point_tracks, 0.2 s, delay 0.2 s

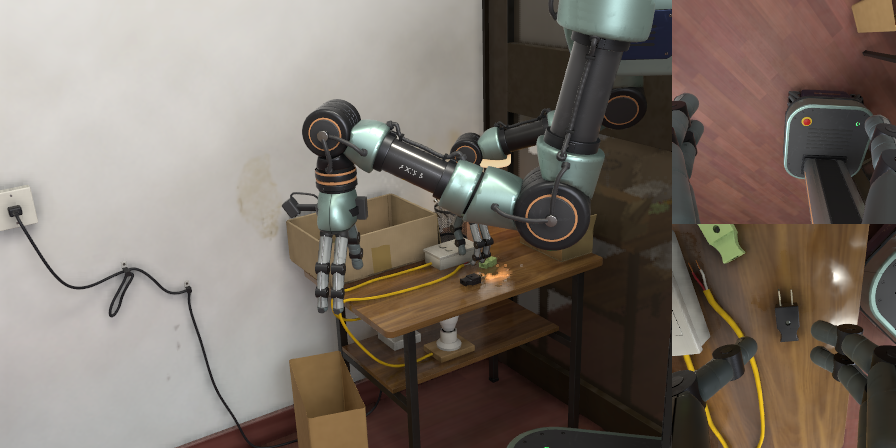R 298 65 1758, 8 93 36, 44 29 -85, 42, tips 0 -30 146, 12 29 146, -12 29 147. L 13 85 1182, 8 93 36, 28 -36 89, 126, tips 0 75 145, 12 -74 147, -12 -74 147. Camera 781, -8 -93 -36
0: (468.1, 201.5, 1.715)
1: (460.9, 247.8, 1.785)
2: (477.2, 256.8, 1.732)
3: (0.000, -0.030, 0.146)
4: (0.012, 0.029, 0.146)
5: (-0.012, 0.029, 0.147)
10: (337.4, 204.2, 1.139)
11: (356.1, 260.0, 1.247)
12: (329.1, 301.6, 1.117)
13: (0.000, 0.075, 0.145)
14: (0.012, -0.074, 0.147)
15: (-0.012, -0.074, 0.147)

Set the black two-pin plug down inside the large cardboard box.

0: (469.0, 217.9, 1.726)
1: (461.5, 263.4, 1.795)
2: (478.1, 272.6, 1.743)
3: (0.000, -0.031, 0.146)
10: (337.4, 204.3, 1.139)
11: (356.0, 260.0, 1.247)
12: (329.1, 301.7, 1.117)
